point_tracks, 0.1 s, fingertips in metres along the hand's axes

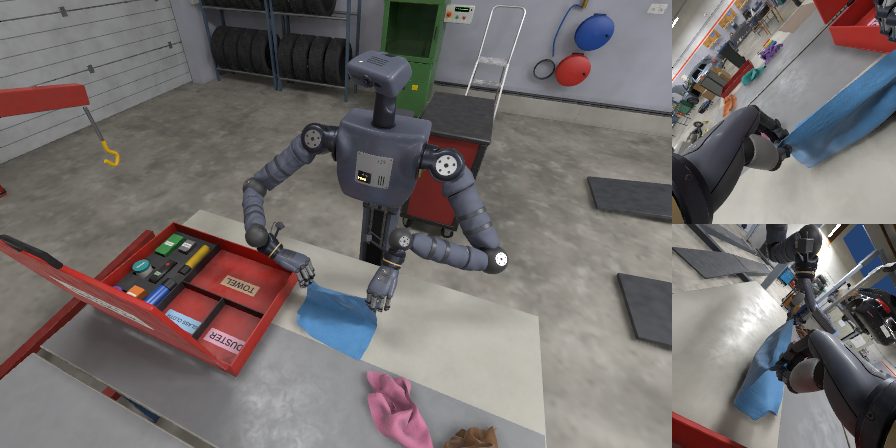R -98 188 1057, 30 84 45, 89 -7 -45, 0, tips 14 45 122, 21 57 126, 4 54 124, -13 50 122, -28 53 109. L 118 251 990, -5 81 58, 51 -48 71, 0, tips 15 -45 122, 21 -55 125, 4 -55 124, -13 -52 122, -28 -53 109. Base. Camera 982, 1 -74 -67
0: (293.2, 250.1, 1.003)
1: (303.4, 278.7, 1.061)
2: (308.4, 278.8, 1.052)
3 thumb: (0.014, 0.045, 0.122)
4 index: (0.021, 0.057, 0.126)
5 middle: (0.004, 0.054, 0.124)
6 ring: (-0.013, 0.050, 0.122)
7 little: (-0.028, 0.053, 0.109)
10: (377.5, 275.4, 0.920)
11: (373.9, 300.4, 0.997)
12: (371.2, 304.6, 0.983)
13 thumb: (0.015, -0.045, 0.122)
14 index: (0.021, -0.055, 0.125)
15 middle: (0.004, -0.055, 0.124)
16 ring: (-0.013, -0.052, 0.122)
17 little: (-0.028, -0.053, 0.109)
base: (0.000, 0.000, 0.000)

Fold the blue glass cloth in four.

0: (294.7, 250.6, 1.018)
1: (305.1, 278.4, 1.078)
2: (310.0, 278.5, 1.069)
3 thumb: (0.017, 0.058, 0.117)
4 index: (0.020, 0.046, 0.121)
5 middle: (0.004, 0.051, 0.124)
10: (377.9, 275.5, 0.934)
11: (374.6, 299.6, 1.013)
12: (372.0, 303.8, 0.999)
13 thumb: (0.017, -0.056, 0.117)
14 index: (0.020, -0.047, 0.121)
15 middle: (0.004, -0.054, 0.124)
